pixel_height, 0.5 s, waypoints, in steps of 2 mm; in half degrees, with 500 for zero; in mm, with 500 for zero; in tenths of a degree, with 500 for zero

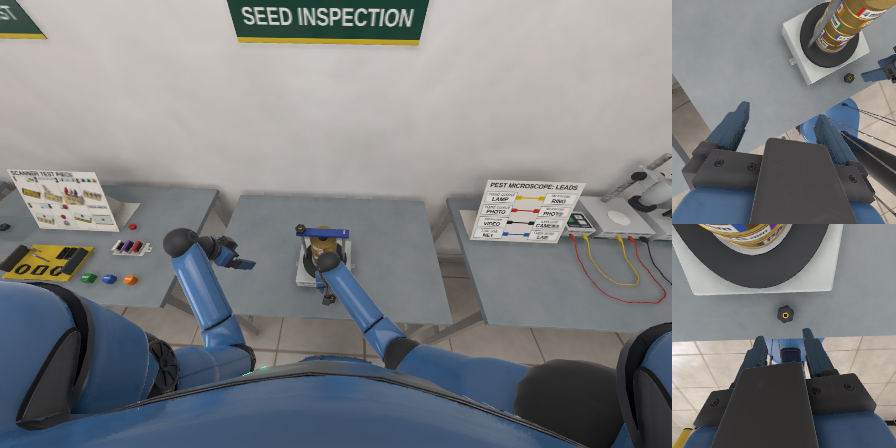R -23 853 308, 0 100 1, 99 0 10, 52. L -321 682 358, 28 91 31, 75 0 -66, 94. Base. Camera 1754, 0 81 59, 100 0 0

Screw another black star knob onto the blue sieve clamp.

R330294416499487500498 L241255536 B500500500
